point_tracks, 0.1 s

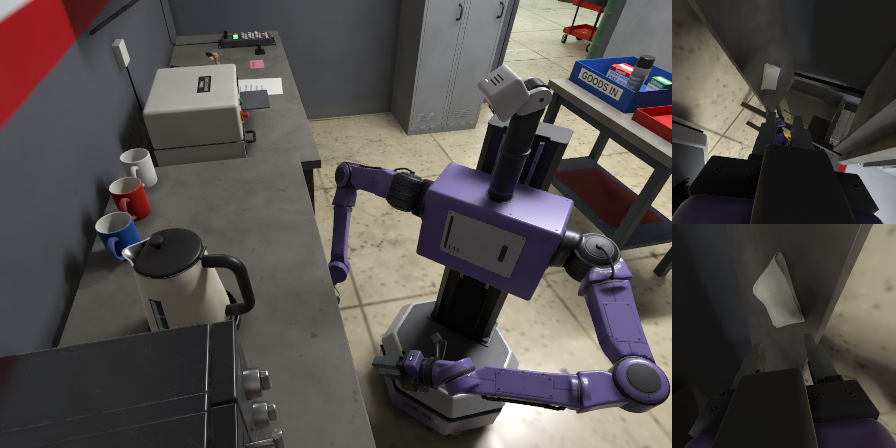R -127 322 1457, -65 76 6, 50 36 79, 56. L 114 359 1019, -76 10 64, -44 -81 -39, 24. Camera 1613, 0 -75 -66
0: (321.2, 287.1, 1.450)
1: (293.7, 310.0, 1.427)
2: (305.7, 314.0, 1.487)
10: (422.9, 371.1, 0.942)
11: (376.6, 359.0, 1.010)
12: (383.5, 370.7, 1.027)

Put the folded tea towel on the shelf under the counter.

0: (325.0, 278.9, 1.432)
1: (297.8, 302.7, 1.412)
2: (310.2, 306.4, 1.472)
10: (422.9, 371.2, 0.942)
11: (376.6, 359.1, 1.010)
12: (383.5, 370.9, 1.027)
